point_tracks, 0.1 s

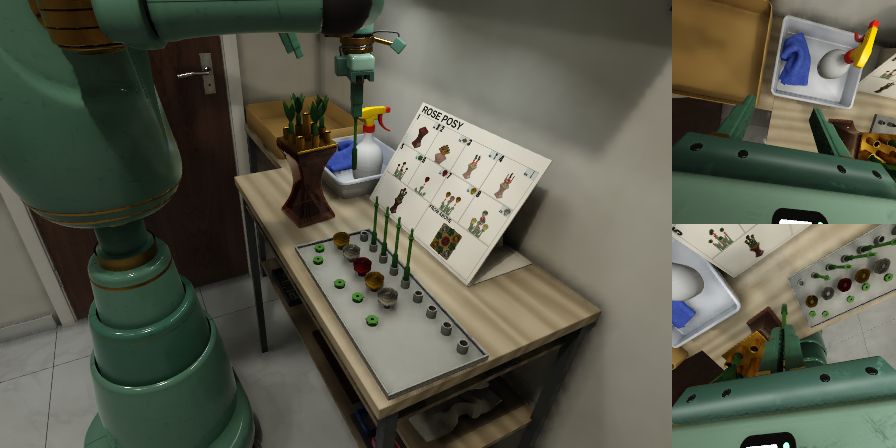R 45 -248 925, 1 85 53, 17 52 -84, 4. L -121 -498 1217, 33 70 63, 42 49 -77, 70. Base. Camera 1393, 1 -84 -53
0: (356.1, 51.0, 0.862)
1: (354.3, 107.9, 0.935)
2: (356.6, 111.1, 0.915)
10: (275.2, 7.0, 1.142)
11: (298.3, 52.6, 1.183)
12: (287.6, 47.0, 1.252)
base: (0.000, 0.000, 0.000)

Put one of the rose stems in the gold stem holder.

0: (346.5, 25.9, 0.859)
1: (345.2, 85.3, 0.929)
2: (346.7, 87.5, 0.912)
10: (275.1, 6.9, 1.141)
11: (298.3, 52.5, 1.183)
12: (287.6, 46.9, 1.252)
